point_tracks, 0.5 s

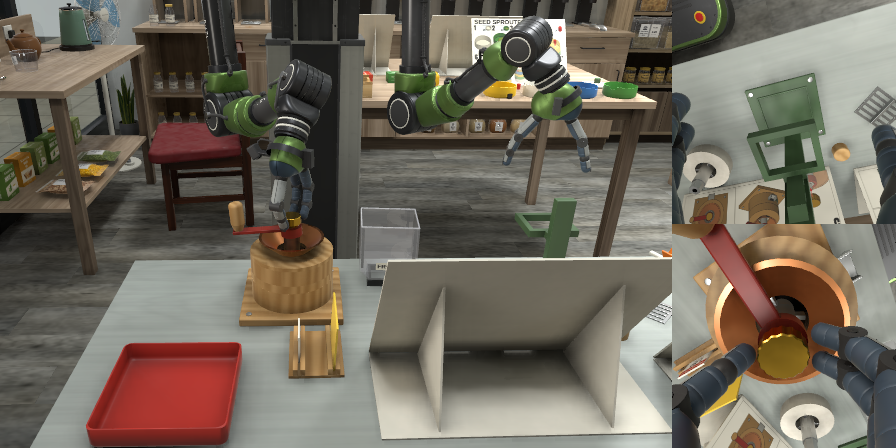R -82 -14 1053, 0 90 44, 39 -41 83, 40, tips 0 -29 145, 12 28 147, -12 28 147. L 417 -125 1136, -1 90 43, 95 14 -27, 126, tips 0 75 145, 12 -74 147, -12 -74 147. Base. Camera 1356, 1 -90 -43
0: (287.9, 153.1, 1.000)
1: (282.8, 221.8, 1.028)
2: (297.6, 208.9, 1.078)
3: (0.000, -0.029, 0.145)
4: (0.012, 0.028, 0.147)
5: (-0.012, 0.028, 0.147)
10: (556.0, 99.6, 1.085)
11: (584.5, 164.0, 1.117)
12: (507.1, 155.8, 1.156)
13: (0.000, 0.075, 0.145)
14: (0.012, -0.074, 0.147)
15: (-0.012, -0.074, 0.147)
base: (0.000, 0.000, 0.000)

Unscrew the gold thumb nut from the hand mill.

0: (287.3, 152.9, 1.000)
1: (279.2, 220.9, 1.031)
2: (300.4, 209.6, 1.074)
10: (556.0, 99.6, 1.085)
11: (584.6, 164.0, 1.117)
12: (507.1, 155.8, 1.156)
